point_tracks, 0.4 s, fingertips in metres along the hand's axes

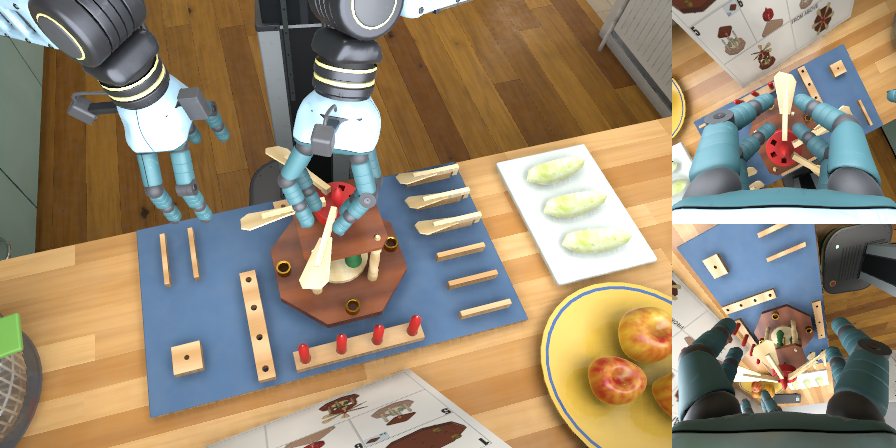R -163 -63 613, 18 51 84, 7 -86 51, 99, tips 19 -58 131, 19 58 131, -19 58 131, -19 -58 131. L -9 -14 570, -12 85 51, -97 -20 11, 20, tips 19 18 131, 19 -18 131, -19 -18 131, -19 18 131. Base. Camera 738, 0 -51 -86
0: (148.0, 97.4, 0.513)
1: (186.5, 212.8, 0.583)
2: (206.8, 131.4, 0.644)
3 thumb: (0.019, -0.058, 0.131)
4 index: (0.019, 0.058, 0.131)
5 middle: (-0.019, 0.058, 0.131)
6 ring: (-0.019, -0.058, 0.131)
10: (339.8, 104.1, 0.508)
11: (309.0, 206.4, 0.572)
12: (344.1, 213.6, 0.567)
13 thumb: (0.019, 0.018, 0.131)
14 index: (0.019, -0.018, 0.131)
15 middle: (-0.019, -0.018, 0.131)
16 ring: (-0.019, 0.018, 0.131)
base: (0.000, 0.000, 0.000)

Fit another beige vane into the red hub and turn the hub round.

0: (148.5, 97.2, 0.513)
1: (186.8, 212.6, 0.583)
2: (207.1, 131.3, 0.644)
4 index: (0.019, 0.057, 0.131)
5 middle: (-0.019, 0.057, 0.131)
10: (385.3, 90.0, 0.516)
11: (342.2, 187.3, 0.584)
12: (375.3, 199.4, 0.576)
16 ring: (-0.019, 0.017, 0.131)
